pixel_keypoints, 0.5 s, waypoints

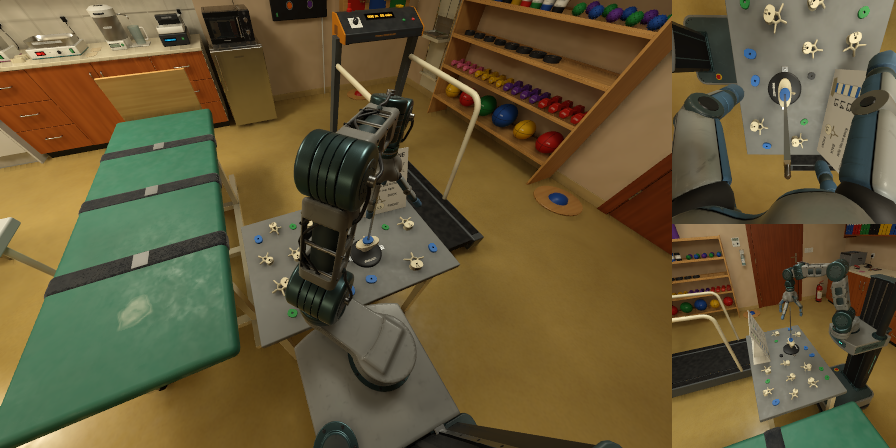R 131 -88 711, 0 62 78, 39 -72 57, 141, tips 0 -80 158, 124 0 138, 0 80 158, -124 0 138. Base. Head -22 52. Camera 858, 0 -62 -78

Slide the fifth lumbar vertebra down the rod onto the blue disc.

R557370383546448407551408392t500522500i501500500m500481500r500500500 B500500500
